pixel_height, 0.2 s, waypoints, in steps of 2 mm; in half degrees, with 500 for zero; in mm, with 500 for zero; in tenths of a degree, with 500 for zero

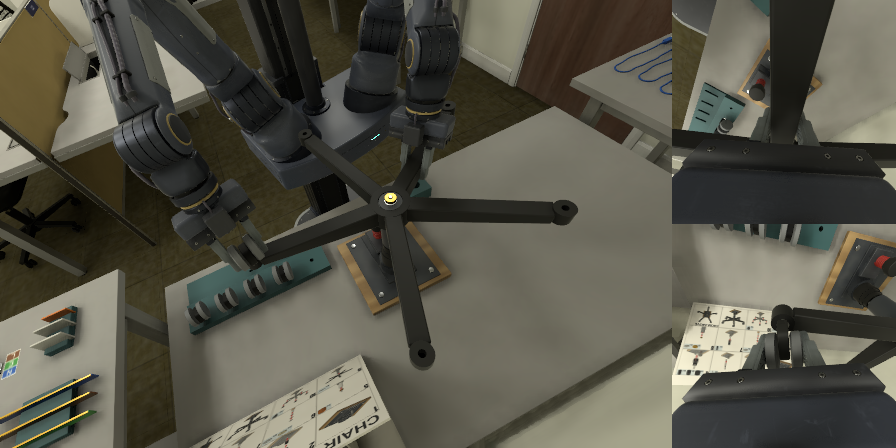R -232 427 263, 21 95 -25, 78 -1 62, 43. L 80 483 467, -13 97 -21, 84 -1 -54, 32. Base. Camera 1426, -15 80 58, 98 18 0

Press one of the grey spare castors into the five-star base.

R247253500501500502490 L413169471499500501468 B500500500
